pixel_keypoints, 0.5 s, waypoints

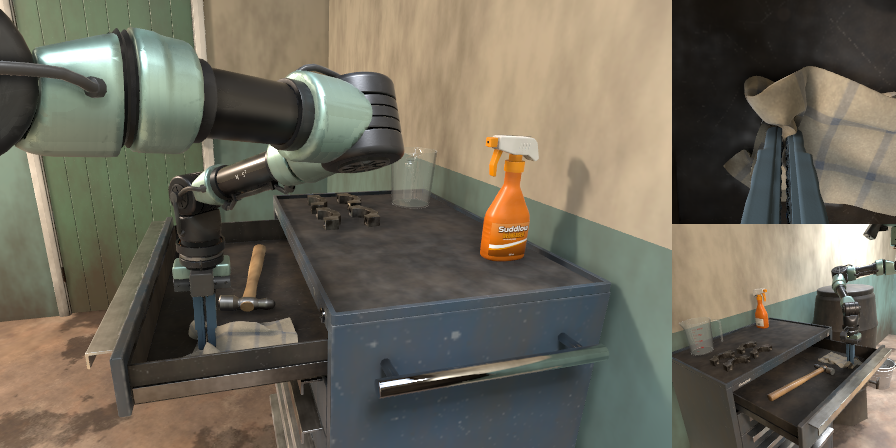R -207 187 687, -3 95 30, 97 -4 24, 3. Camera 405, 2 -95 -30

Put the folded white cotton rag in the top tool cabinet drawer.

R363571499355676496380672502
